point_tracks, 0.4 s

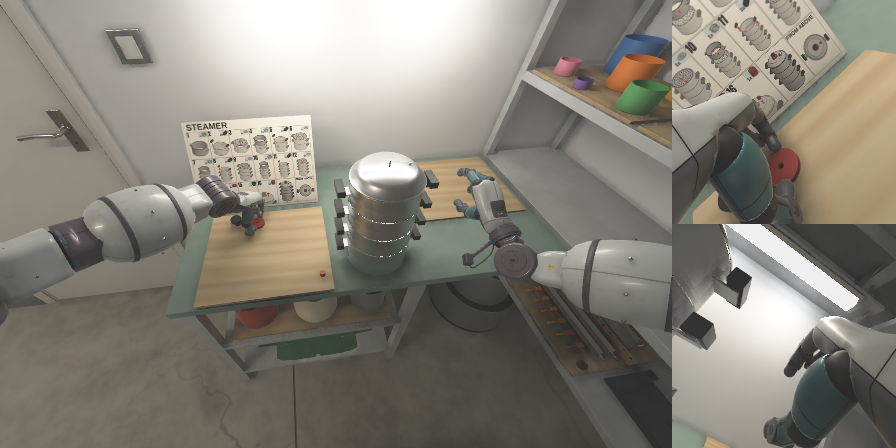R 348 -99 755, -13 -37 92, -6 -92 -38, 41, tips 21 16 153, 22 100 154, 9 54 92. L -270 0 923, 0 68 73, -13 72 -68, 24, tips 24 -27 133, 25 -88 134, 8 -54 86. Base. Head -8 47. Camera 683, 0 -68 -73
0: (487.6, 200.0, 0.644)
1: (458.4, 198.0, 0.766)
2: (461.0, 176.7, 0.743)
3: (0.021, 0.016, 0.153)
4: (0.022, 0.100, 0.154)
5: (0.009, 0.054, 0.092)
10: (247.6, 196.5, 0.836)
11: (253.9, 227.8, 0.909)
12: (258.0, 218.5, 0.938)
13: (0.024, -0.027, 0.133)
14: (0.025, -0.088, 0.134)
15: (0.008, -0.054, 0.086)
base: (0.000, 0.000, 0.000)
head: (-0.139, 0.821)

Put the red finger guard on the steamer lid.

0: (487.6, 199.7, 0.644)
1: (458.4, 197.9, 0.766)
2: (461.0, 176.4, 0.743)
3: (0.022, 0.015, 0.153)
10: (243.6, 183.7, 0.799)
11: (251.3, 215.7, 0.877)
12: (254.1, 209.6, 0.897)
13: (0.024, -0.035, 0.131)
14: (0.026, -0.080, 0.132)
15: (0.009, -0.054, 0.081)
